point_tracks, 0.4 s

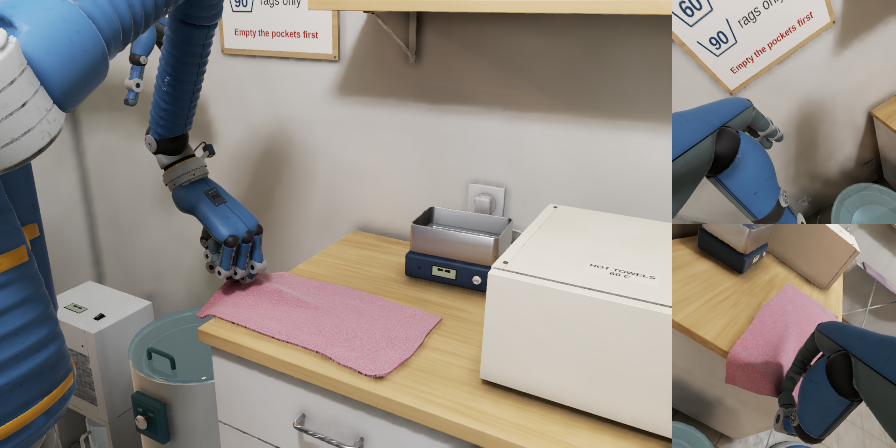R -215 115 1300, -7 91 41, 84 27 -47, 0, tips 29 66 176, 34 87 178, 11 72 101, -19 69 90. L -398 -307 1449, 1 93 36, -53 31 -79, 154, tips 26 17 196, 37 -167 198, 7 -168 200, -22 -169 194. Camera 600, -1 -93 -36
0: (230.7, 226.1, 1.251)
1: (227.0, 277.5, 1.304)
2: (234.4, 280.5, 1.295)
3: (0.029, 0.066, 0.176)
4: (0.034, 0.087, 0.178)
5: (0.011, 0.072, 0.101)
6: (-0.019, 0.069, 0.090)
10: (155.9, 35.1, 1.406)
11: (132.1, 95.1, 1.381)
12: (188.9, 84.4, 1.518)
13: (0.026, 0.017, 0.196)
14: (0.037, -0.167, 0.198)
15: (0.007, -0.168, 0.200)
16: (-0.022, -0.169, 0.194)

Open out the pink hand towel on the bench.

0: (244.4, 212.5, 1.219)
1: (234.6, 263.0, 1.278)
2: (242.2, 267.0, 1.270)
3: (0.031, 0.074, 0.171)
4: (0.035, 0.080, 0.174)
6: (-0.019, 0.068, 0.090)
10: (155.9, 35.2, 1.407)
11: (132.1, 95.2, 1.381)
12: (188.9, 84.4, 1.518)
